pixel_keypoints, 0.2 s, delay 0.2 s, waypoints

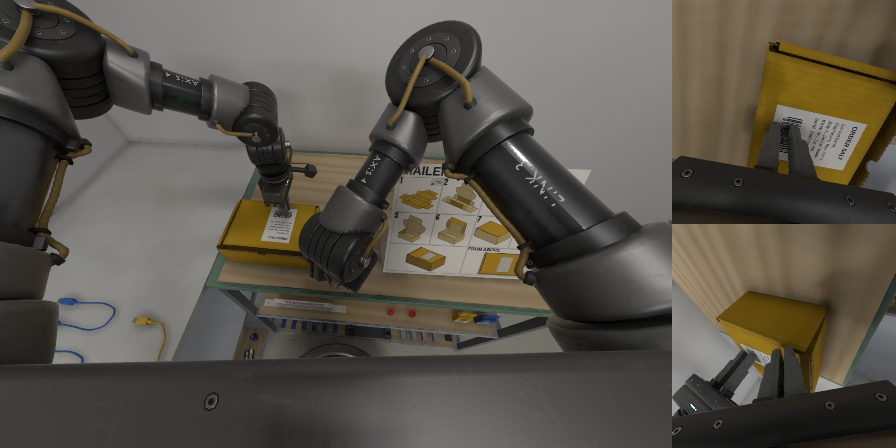R -65 56 565, -43 -5 90, -5 100 3, 3. L -144 -42 639, 0 58 81, -10 81 -58, 11. Base. Head -1 54. Camera 605, 0 -58 -81

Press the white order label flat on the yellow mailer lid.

R492544504473523504473540504 L447433507454485506456472505 B500500500
